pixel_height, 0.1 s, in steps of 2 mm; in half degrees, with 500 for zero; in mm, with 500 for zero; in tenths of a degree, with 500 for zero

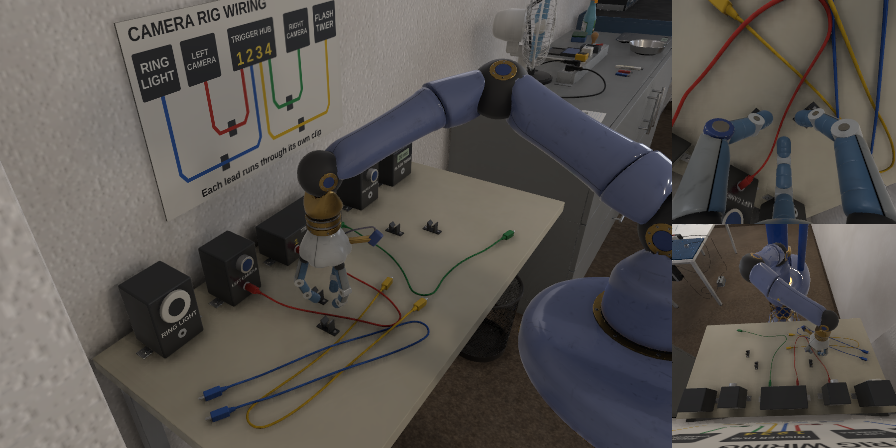R -42 621 732, 0 100 0, -38 0 -92, 31, tips 0 -23 147, 20 12 147, -20 12 146. Base. Camera 1456, -2 54 84, 100 5 0

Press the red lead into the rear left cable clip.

R328294417500500500501t500499500i500501500m499501500 B500500500
